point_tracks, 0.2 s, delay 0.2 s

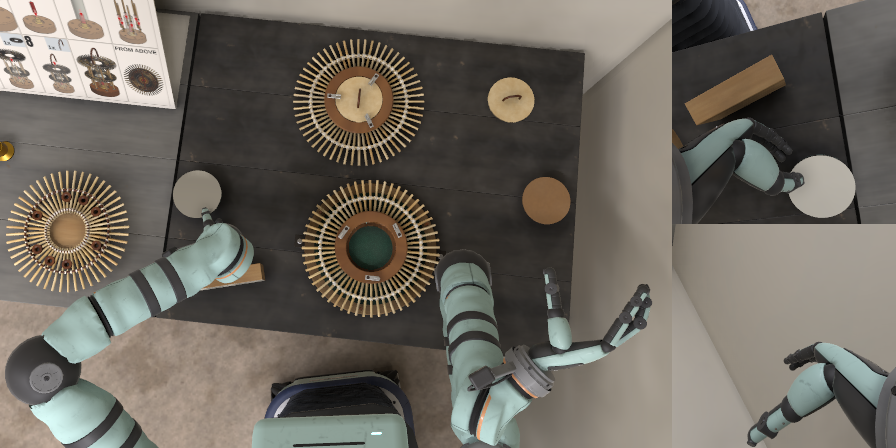R 296 70 696, 17 -98 -4, 90 17 -40, 81, tips 13 -10 103, 18 89 104, 3 89 105. L -228 -8 1109, -41 -65 64, -28 -58 -77, 26, tips 12 -20 105, 18 -59 106, 3 -59 105. Base. Camera 1137, 0 -13 -99
0: (574.0, 386.0, 0.701)
1: (548.0, 274.8, 0.716)
2: (642.1, 293.5, 0.676)
3: (0.013, -0.010, 0.103)
4: (0.018, 0.089, 0.104)
5: (0.003, 0.089, 0.105)
10: (229.8, 264.4, 1.033)
11: (204.2, 211.3, 1.092)
12: (215.2, 226.1, 1.127)
13: (0.012, -0.020, 0.105)
14: (0.018, -0.059, 0.106)
15: (0.003, -0.059, 0.105)
base: (0.000, 0.000, 0.000)

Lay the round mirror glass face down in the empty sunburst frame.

0: (574.2, 386.5, 0.700)
1: (548.2, 275.2, 0.716)
2: (642.4, 294.1, 0.675)
10: (222.7, 251.8, 1.040)
11: (197.8, 199.5, 1.098)
12: (208.9, 214.5, 1.134)
14: (0.018, -0.058, 0.106)
